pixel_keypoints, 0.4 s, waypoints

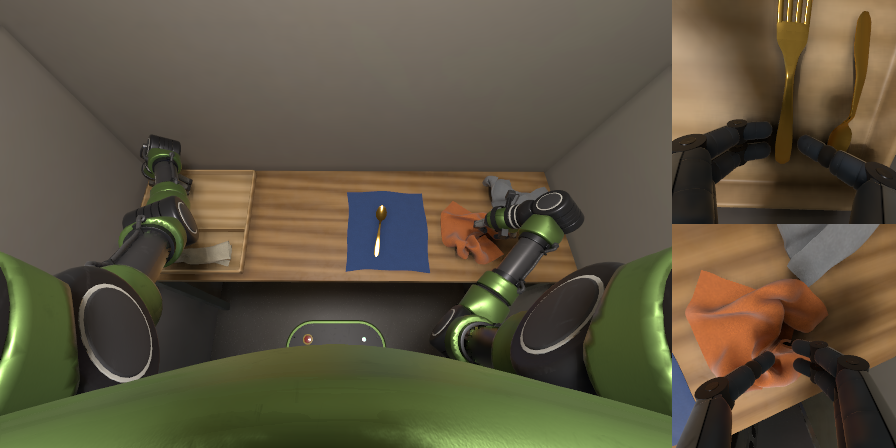R 460 22 855, 21 27 94, 95 19 -27, 18, tips 0 -19 145, 12 17 147, -12 17 147. L -546 -113 1001, 0 41 91, -100 -5 2, 24, tips 0 22 129, 12 -20 130, -12 -20 131. Base. Head 0 66. Camera 877, 0 -41 -91

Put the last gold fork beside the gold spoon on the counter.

R667492501646508501660511501t500500500i500500500m500500500 L324421502335449501351451502t500501500i500499500m500498500 B500500500 E500500
